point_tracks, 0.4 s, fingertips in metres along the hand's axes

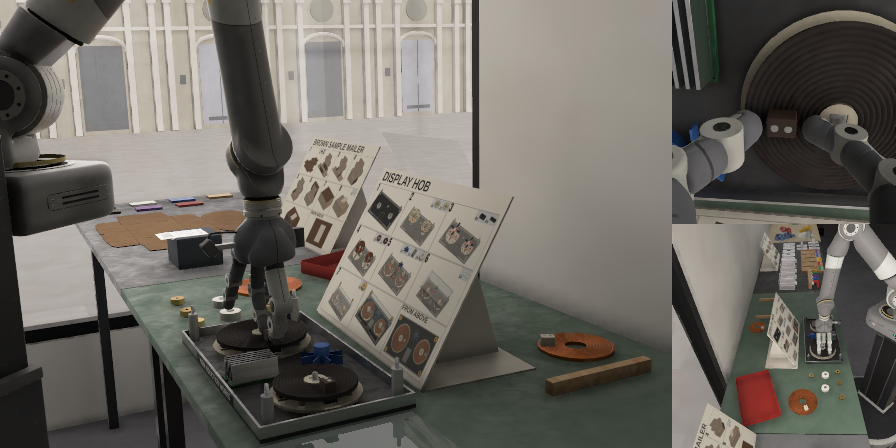R -105 161 1223, 5 98 17, -41 -14 90, 29, tips 0 -28 176, 30 124 157, 0 24 178, -30 121 160. Base. Camera 1292, -4 -98 -19
0: (264.2, 250.2, 1.202)
1: (274.1, 328.0, 1.201)
2: (263.8, 320.1, 1.245)
3 thumb: (0.000, -0.028, 0.176)
4 index: (0.030, 0.124, 0.157)
5 middle: (0.000, 0.024, 0.178)
6 ring: (-0.030, 0.121, 0.160)
base: (0.000, 0.000, 0.000)

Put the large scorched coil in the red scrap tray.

0: (264.4, 251.3, 1.202)
1: (273.8, 328.7, 1.203)
2: (264.5, 321.8, 1.242)
4 index: (0.030, 0.125, 0.157)
5 middle: (0.000, 0.018, 0.178)
6 ring: (-0.030, 0.125, 0.157)
